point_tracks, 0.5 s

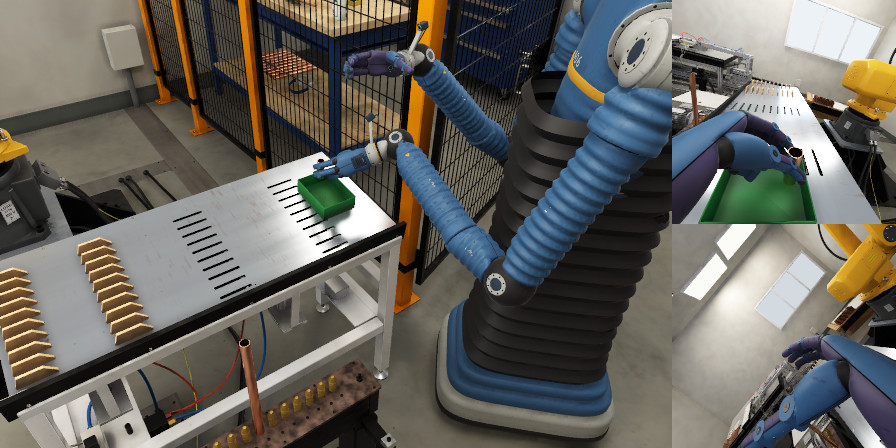R 104 -366 1204, -10 48 -87, -99 -10 7, 116, tips 15 -27 139, 23 111 142, 6 111 142, -11 111 137. L -42 -166 1488, -70 10 71, 61 -44 66, 20, tips 14 -21 145, 23 -56 142, 6 -56 142, -9 -36 58. Camera 1151, 0 -79 -62
0: (380.7, 57.2, 1.309)
1: (408.5, 69.3, 1.199)
2: (350.6, 64.9, 1.208)
3: (0.015, -0.027, 0.139)
4: (0.023, 0.111, 0.142)
5: (0.006, 0.111, 0.142)
6: (-0.011, 0.111, 0.137)
10: (350.1, 158.0, 1.403)
11: (324.8, 163.3, 1.501)
12: (316.2, 168.3, 1.475)
13: (0.014, -0.021, 0.145)
14: (0.023, -0.056, 0.142)
15: (0.006, -0.056, 0.142)
16: (-0.009, -0.036, 0.058)

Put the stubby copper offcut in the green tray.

0: (380.8, 57.2, 1.309)
1: (408.6, 69.3, 1.200)
2: (350.7, 64.8, 1.208)
10: (351.1, 171.3, 1.427)
11: (323.8, 178.3, 1.518)
12: (318.8, 181.5, 1.501)
13: (0.014, -0.031, 0.145)
14: (0.023, -0.051, 0.140)
15: (0.006, -0.050, 0.140)
